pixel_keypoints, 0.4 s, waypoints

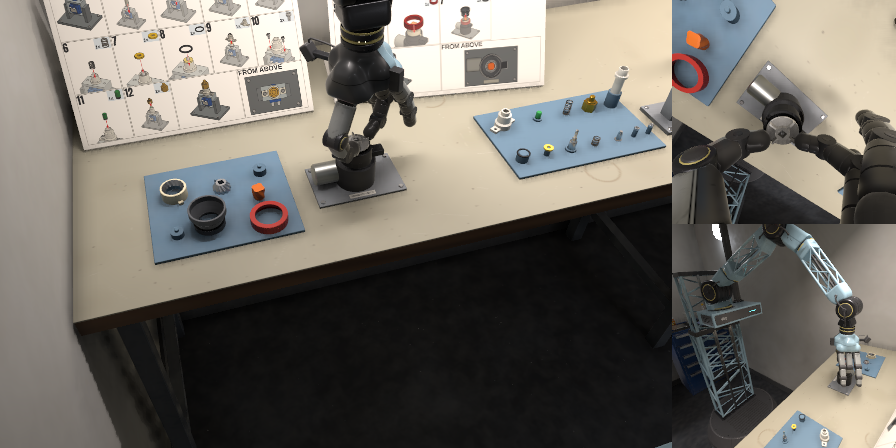R 41 -128 958, 3 70 72, 57 -60 56, 28, tips 0 -29 158, 30 101 173, 0 23 160, -30 101 173. Base. Camera 693, 0 -69 -73

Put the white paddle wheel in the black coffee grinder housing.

R525281501517390503532369500t500501500i500500500m500499500r500500500 B500500500
